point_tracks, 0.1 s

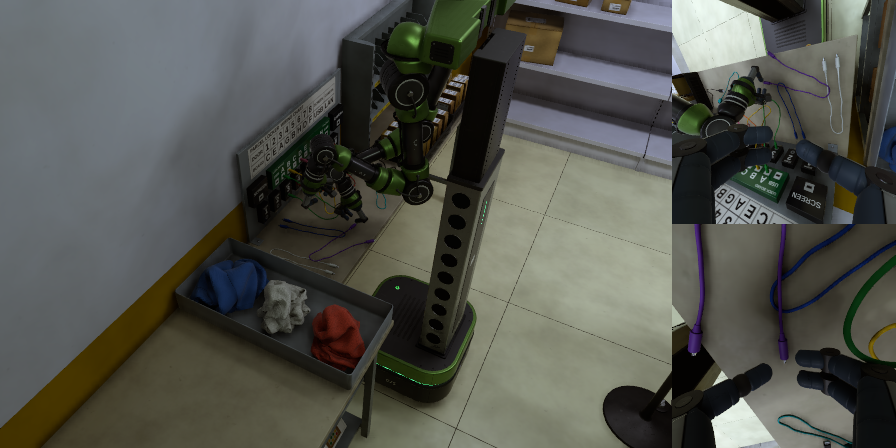R 67 -15 2190, 8 63 77, -76 -46 45, 22, tips 0 -20 129, 12 19 131, -12 19 131. L -54 -89 1860, 13 35 93, -64 75 -19, 22, tips 0 20 129, 12 -19 130, -12 -19 130. Base. Camera 1490, 1 -74 -67
0: (350.3, 198.8, 2.097)
1: (356.3, 221.6, 2.180)
2: (347.9, 216.7, 2.199)
3: (0.000, -0.020, 0.129)
4: (0.012, 0.019, 0.131)
5: (-0.012, 0.019, 0.131)
10: (312.7, 181.0, 1.749)
11: (314.6, 201.0, 1.856)
12: (322.7, 191.7, 1.864)
13: (0.000, 0.020, 0.129)
14: (0.012, -0.019, 0.130)
15: (-0.012, -0.019, 0.130)
base: (0.000, 0.000, 0.000)

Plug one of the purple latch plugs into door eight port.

0: (350.1, 202.8, 2.111)
1: (356.1, 225.4, 2.194)
2: (347.7, 220.4, 2.213)
3: (0.000, -0.020, 0.130)
4: (0.012, 0.020, 0.131)
10: (312.6, 181.0, 1.749)
11: (314.5, 201.0, 1.856)
12: (322.7, 191.6, 1.865)
13: (0.000, 0.021, 0.129)
15: (-0.012, -0.018, 0.130)
